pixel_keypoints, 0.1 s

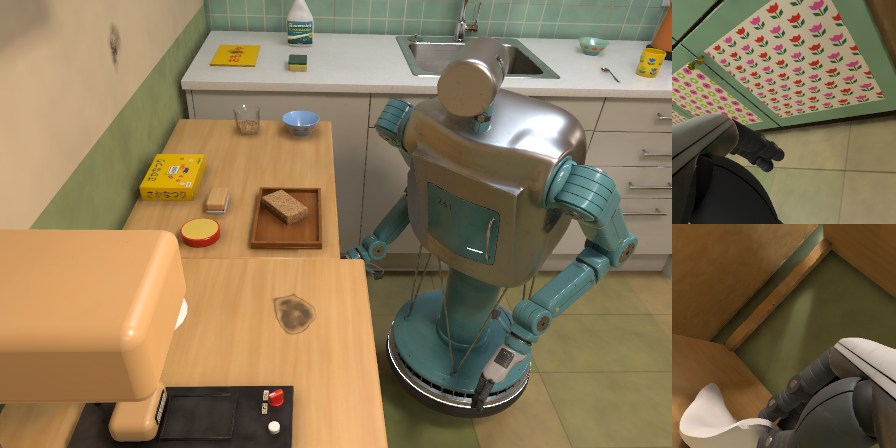R -53 209 1604, -51 80 31, -76 -26 -59, 3, tips 15 34 125, 25 52 126, 6 52 126. L 381 419 1288, -3 82 58, 68 -40 61, 96, tips 15 12 123, 21 -106 124, 4 -106 125. Camera 1519, 3 -82 -58

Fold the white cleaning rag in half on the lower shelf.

R499541484480587482477586485t501515495i497491496m499494497 L660700500
